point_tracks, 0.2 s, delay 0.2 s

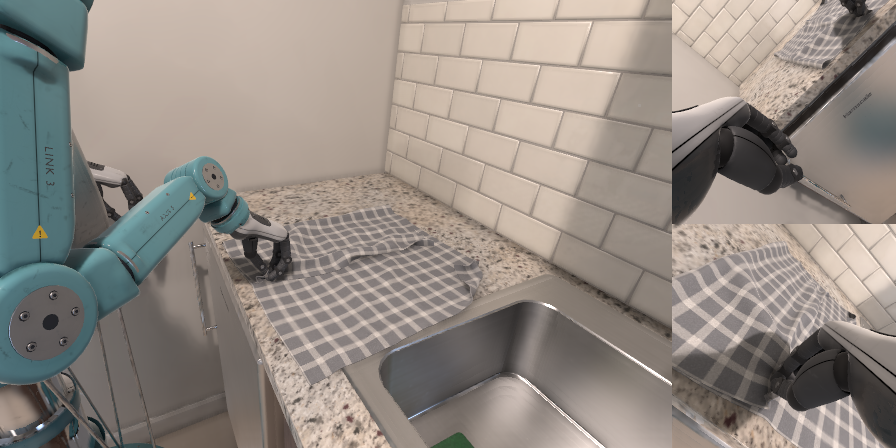R -130 90 678, -5 89 46, 88 -18 44, 0, tips 17 47 121, 19 55 125, 4 53 125. L -470 -19 801, 12 85 52, -90 31 -30, 10, tips 15 -34 124, 21 -59 125, 4 -60 125. Camera 1324, 5 -89 -46
0: (263.2, 213.2, 0.623)
1: (260.5, 272.1, 0.673)
2: (270.8, 269.6, 0.682)
3: (0.017, 0.047, 0.121)
4: (0.019, 0.055, 0.125)
5: (0.004, 0.053, 0.125)
10: (98.3, 163.8, 0.739)
11: (115.6, 216.3, 0.797)
12: (130.2, 212.3, 0.806)
13: (0.015, -0.034, 0.124)
14: (0.021, -0.059, 0.125)
15: (0.004, -0.060, 0.125)

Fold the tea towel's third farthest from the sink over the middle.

0: (263.4, 213.8, 0.624)
1: (253.5, 274.3, 0.668)
2: (277.8, 268.4, 0.689)
3: (0.015, 0.023, 0.125)
4: (0.021, 0.067, 0.125)
5: (0.004, 0.067, 0.125)
10: (98.5, 163.8, 0.739)
11: (115.7, 216.3, 0.797)
12: (130.3, 212.3, 0.806)
